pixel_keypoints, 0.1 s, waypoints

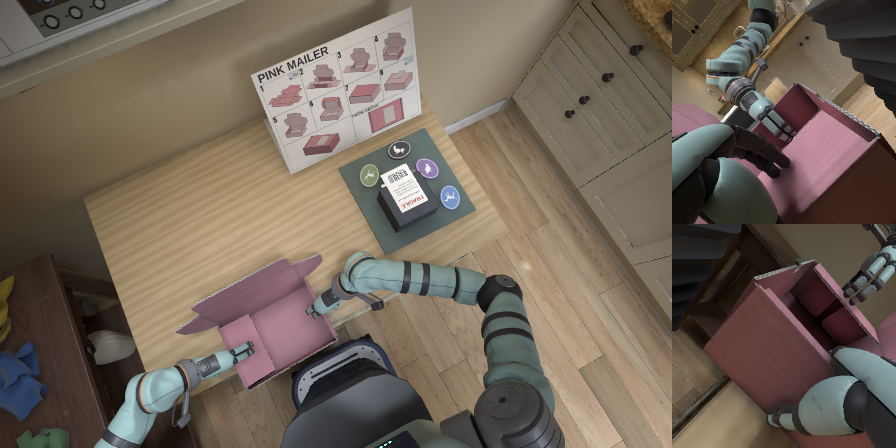R -27 211 1037, -6 30 95, -87 44 -19, 5, tips 13 43 103, 18 60 105, 4 61 105. L -227 307 940, 20 15 97, -84 53 9, 62, tips 13 -2 105, 18 -76 105, 4 -77 105. Base. Camera 1940, 0 -27 -96

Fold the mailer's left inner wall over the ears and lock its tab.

R491614508492621506486626507t502513494i500494499m500498500 L377711511386712509417684510t500501500i500499500m500499500 B500501500
